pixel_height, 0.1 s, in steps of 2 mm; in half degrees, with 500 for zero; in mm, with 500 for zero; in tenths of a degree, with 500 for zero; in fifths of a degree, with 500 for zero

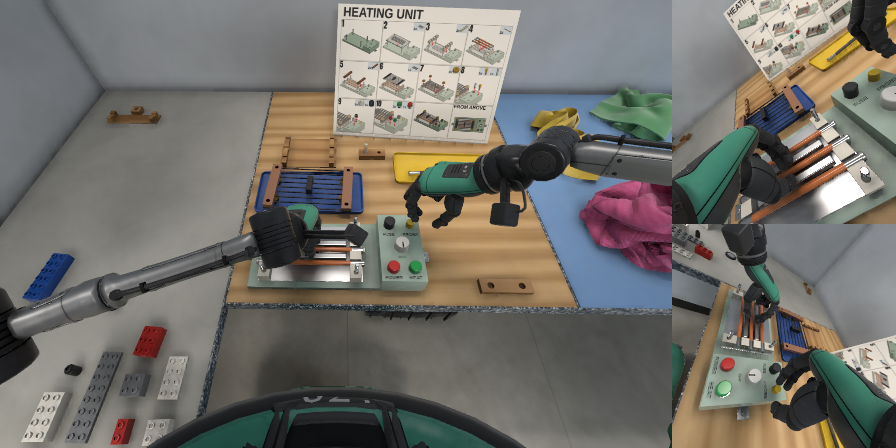R 168 456 330, 0 100 0, -86 0 52, 22, tips 15 28 125, 23 66 125, 7 65 125, -10 40 66, -22 39 59. L -47 519 309, 6 100 0, -2 0 -100, 13, tips 15 -32 124, 24 -61 125, 7 -60 125, -10 -40 66, -22 -39 60. Base. Head 0 52. Camera 1363, 0 82 57, 100 0 0

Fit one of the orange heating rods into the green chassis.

R426217453500500500499t500500500i500500500m500500500r500500499l500500500 L311244422500500500493t500496500i500505500m500505500r500500500l500500500
